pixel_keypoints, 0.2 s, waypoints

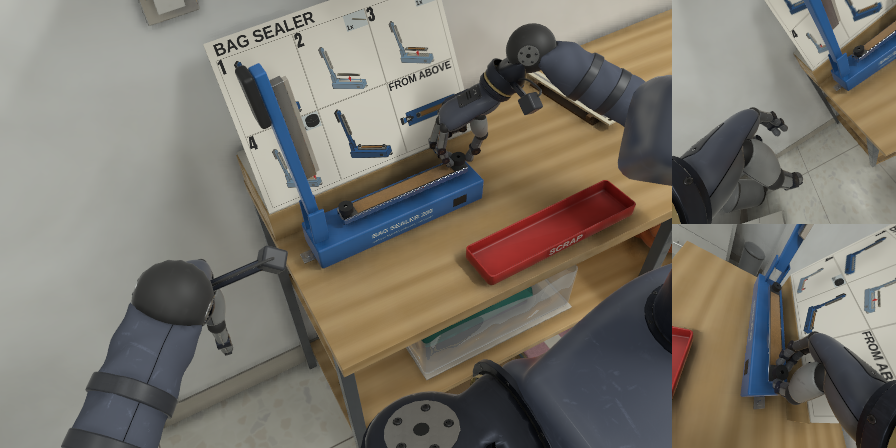R 220 -121 1038, 13 66 74, -99 9 10, 19, tips 15 31 124, 24 65 125, 6 65 124, -10 41 57, -22 41 52. L -156 124 758, 12 66 74, 41 65 -64, 70, tips 15 -4 125, 24 -89 126, 6 -89 125, -10 -40 66, -22 -39 60. Base. Camera 810, -12 -66 -74

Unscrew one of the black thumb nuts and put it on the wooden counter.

R625315499633391505611403494t500497500i500503500m500503500r500500501l500500501 L351558500390683498371602502t500500500i500500500m500500500r500500501l501500500 B500500500
